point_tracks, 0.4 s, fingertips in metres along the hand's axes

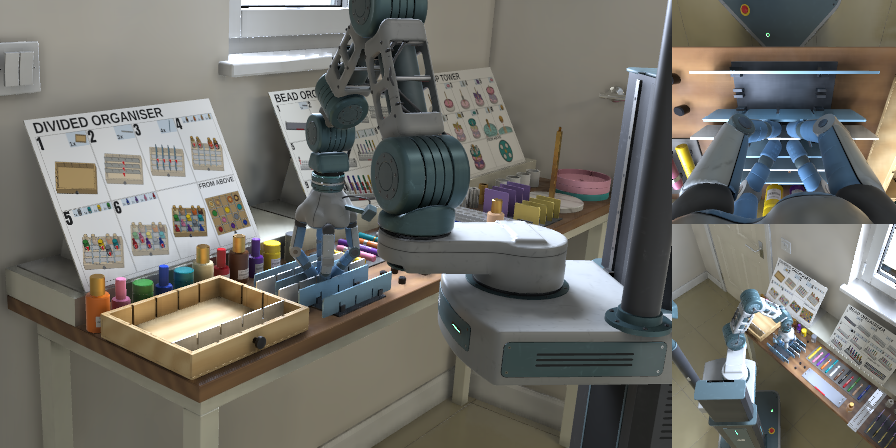R -23 88 1618, -5 96 29, -99 -2 -12, 17, tips 0 -18 157, 18 0 157, 0 18 157, -18 0 157. Base. Camera 589, 5 -96 -29
0: (325.6, 208.3, 1.583)
1: (332.7, 270.9, 1.620)
2: (312.5, 270.8, 1.615)
3 thumb: (0.000, -0.018, 0.157)
4 index: (0.018, 0.000, 0.157)
5 middle: (0.000, 0.018, 0.157)
6 ring: (-0.018, 0.000, 0.157)
base: (0.000, 0.000, 0.000)

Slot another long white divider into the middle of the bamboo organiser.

0: (325.6, 208.3, 1.583)
1: (330.3, 270.9, 1.619)
2: (314.9, 270.8, 1.616)
3 thumb: (0.000, -0.013, 0.157)
4 index: (0.013, 0.000, 0.157)
5 middle: (0.000, 0.013, 0.157)
6 ring: (-0.013, 0.000, 0.157)
